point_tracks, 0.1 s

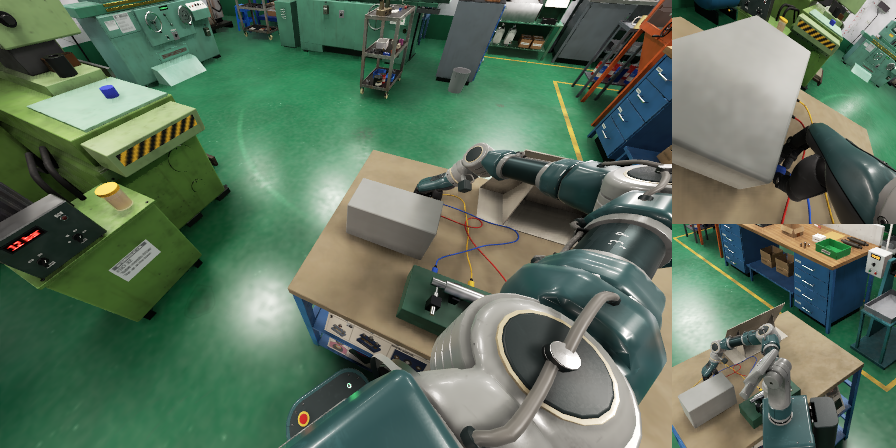R 293 -50 752, 4 73 69, -86 -33 39, 9, tips 14 34 124, 24 56 125, 6 59 125, -10 43 56, -22 41 51. Base. Head -30 52. Camera 614, 0 -61 -79
0: (431.5, 177.1, 0.670)
1: (426.6, 209.4, 0.746)
2: (417.9, 206.8, 0.758)
3: (0.014, 0.034, 0.124)
4: (0.024, 0.056, 0.125)
5: (0.006, 0.059, 0.125)
6: (-0.010, 0.043, 0.056)
7: (-0.022, 0.041, 0.051)
base: (0.000, 0.000, 0.000)
head: (-0.522, 0.909)

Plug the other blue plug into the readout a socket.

0: (431.4, 178.0, 0.667)
1: (425.1, 209.8, 0.746)
2: (419.1, 207.9, 0.754)
3: (0.016, 0.049, 0.119)
4: (0.022, 0.048, 0.122)
5: (0.006, 0.052, 0.122)
7: (-0.021, 0.041, 0.052)
head: (-0.520, 0.908)
